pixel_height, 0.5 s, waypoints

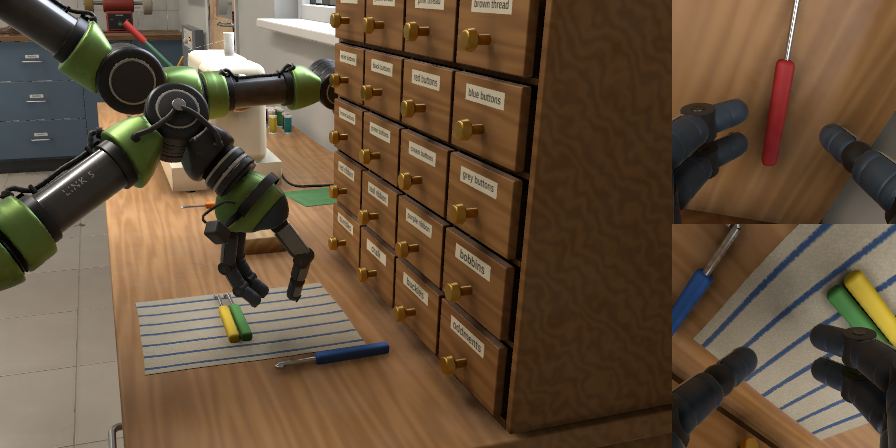R -72 357 839, 22 97 7, -91 19 36, 32, tips 0 -25 145, 12 24 147, -12 24 147. L 75 370 1342, 11 99 8, 80 -14 58, 44, tips 0 31 146, 12 -30 147, -12 -30 147. Base. Camera 426, 0 31 95, 100 -1 0

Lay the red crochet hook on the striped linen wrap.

R339305066503589525500t500500500i500501500m500500500 L372192056500500500501t500501500i500500500m500500500 B500500500
